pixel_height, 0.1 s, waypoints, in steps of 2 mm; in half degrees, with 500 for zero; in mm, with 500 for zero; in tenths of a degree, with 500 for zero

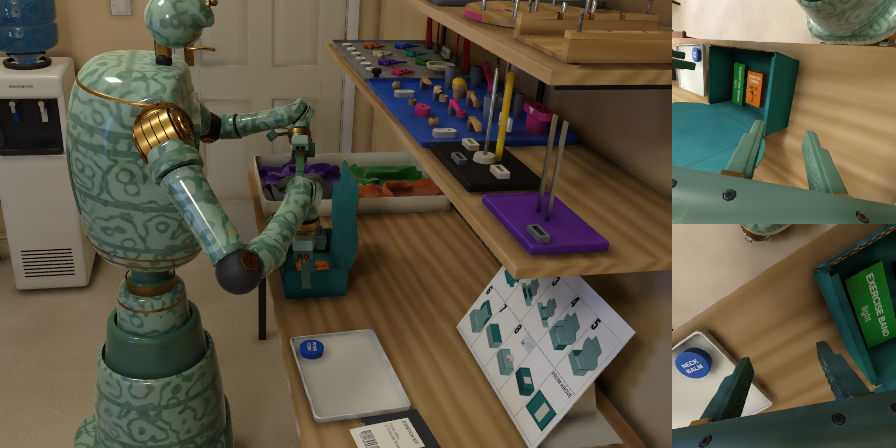R -28 839 1454, 9 100 -1, 11 0 99, 66. L -71 773 1886, 6 77 -64, -7 64 76, 40. Base. Camera 1689, 2 43 90, 100 -4 0

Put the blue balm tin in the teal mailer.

R311297425500509500500 L299180458500500500500 B500500500
